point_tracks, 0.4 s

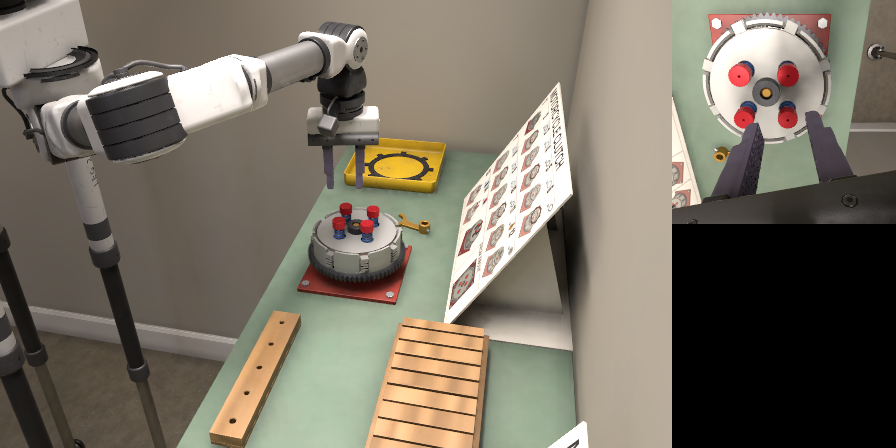R 15 -73 1084, 3 85 53, -100 1 4, 36. Base. Camera 685, -3 -85 -53
0: (341.9, 111.1, 1.021)
1: (360.9, 178.9, 1.083)
2: (326.8, 179.4, 1.085)
base: (0.000, 0.000, 0.000)

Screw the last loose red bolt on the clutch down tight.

0: (343.7, 93.7, 0.947)
1: (378.3, 165.1, 1.015)
2: (312.1, 170.5, 1.006)
